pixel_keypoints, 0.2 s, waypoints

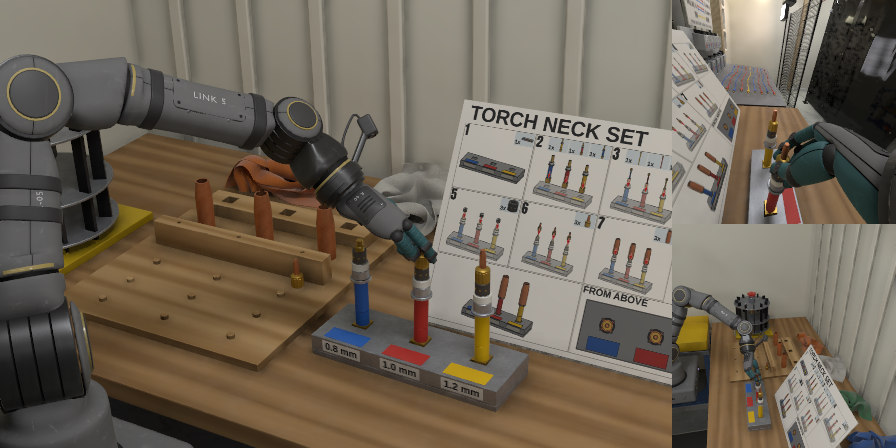R 100 38 1354, 54 62 57, 42 39 -82, 0, tips 16 38 103, 20 54 105, 3 26 86. Base. Camera 792, -5 -89 -45

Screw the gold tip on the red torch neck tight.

R524440515579540501582551500t501524487i496478490m500503503 B500500500
